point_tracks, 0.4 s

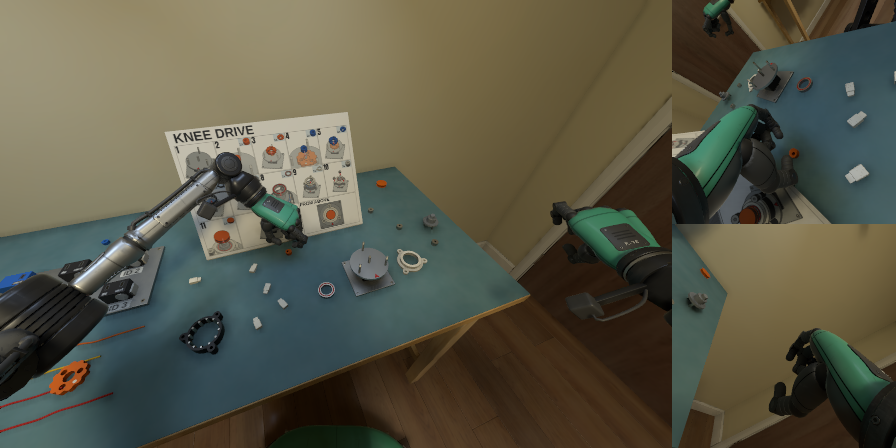R 442 21 442, 34 10 93, -22 -96 18, 22, tips 17 21 107, 17 73 108, 6 44 75, -10 40 66, -22 39 59. L -119 55 557, 5 73 68, -97 -14 22, 15, tips 17 -26 107, 17 -68 108, 6 -44 74, -10 -40 66, -22 -39 60. Base. Head 1 36. Camera 450, 0 -73 -68
0: (607.6, 228.8, 0.330)
1: (563.5, 243.9, 0.438)
2: (555.0, 223.3, 0.446)
3: (0.017, 0.021, 0.107)
4: (0.017, 0.073, 0.108)
5: (0.006, 0.044, 0.075)
6: (-0.010, 0.040, 0.066)
7: (-0.022, 0.039, 0.059)
10: (275.9, 207.4, 0.475)
11: (280.5, 243.9, 0.561)
12: (293.5, 246.2, 0.553)
13: (0.017, -0.026, 0.107)
14: (0.017, -0.068, 0.108)
15: (0.006, -0.044, 0.074)
16: (-0.010, -0.040, 0.066)
17: (-0.022, -0.039, 0.060)
base: (0.000, 0.000, 0.000)
head: (0.009, 0.627)

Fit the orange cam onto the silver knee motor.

0: (607.6, 228.8, 0.330)
1: (563.6, 243.9, 0.438)
2: (555.0, 223.3, 0.446)
4: (0.016, 0.073, 0.108)
7: (-0.021, 0.039, 0.060)
10: (276.9, 210.5, 0.483)
11: (281.2, 246.0, 0.568)
12: (294.4, 247.9, 0.562)
13: (0.017, -0.025, 0.107)
14: (0.017, -0.067, 0.108)
15: (0.006, -0.044, 0.075)
16: (-0.010, -0.040, 0.067)
